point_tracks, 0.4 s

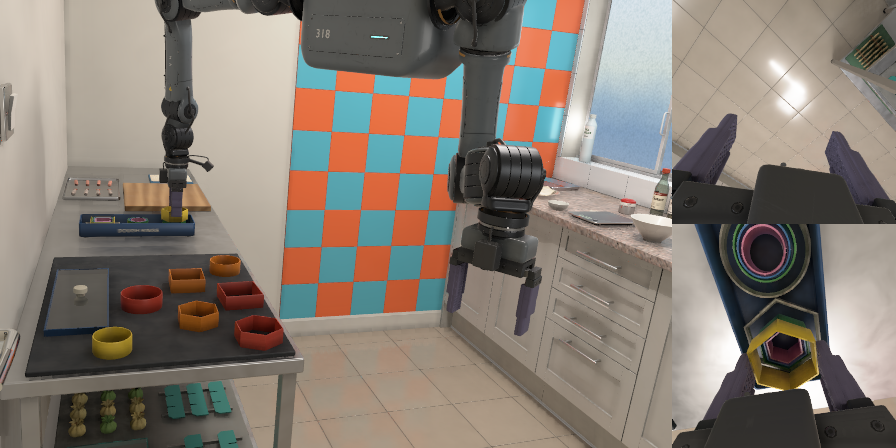R -458 -42 1758, -10 96 26, -32 -28 91, 63. L 218 129 889, -9 96 26, -79 -23 57, 94. Base. Camera 524, 9 -96 -26
0: (175.6, 166.7, 1.727)
1: (175.5, 211.9, 1.720)
2: (173.1, 204.5, 1.796)
10: (499.4, 232.8, 0.858)
11: (450.7, 300.6, 0.922)
12: (524.3, 325.2, 0.857)
base: (0.000, 0.000, 0.000)

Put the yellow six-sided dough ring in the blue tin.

0: (175.4, 169.8, 1.730)
1: (175.3, 214.8, 1.725)
2: (173.0, 207.5, 1.798)
10: (499.5, 232.8, 0.858)
11: (450.8, 300.6, 0.922)
12: (524.3, 325.1, 0.857)
